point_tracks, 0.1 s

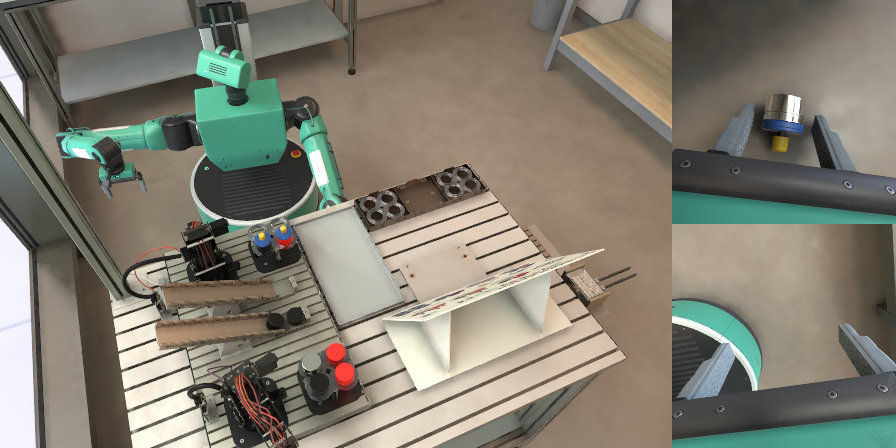R -755 -115 1824, 0 61 79, -98 17 -13, 110. L -200 466 2061, -21 94 27, -93 -27 24, 61. Base. Camera 1926, -1 -62 -78
0: (114.7, 167.9, 1.729)
1: (144.7, 188.3, 1.832)
2: (107.8, 194.1, 1.816)
10: (291.5, 310.7, 2.029)
11: (277.1, 333.8, 2.070)
12: (295.0, 340.2, 2.051)
base: (0.000, 0.000, 0.000)

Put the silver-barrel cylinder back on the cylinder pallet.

0: (114.7, 168.0, 1.729)
1: (144.8, 188.3, 1.832)
2: (107.8, 194.0, 1.816)
10: (291.2, 311.9, 2.029)
11: (276.9, 334.9, 2.070)
12: (294.8, 341.3, 2.051)
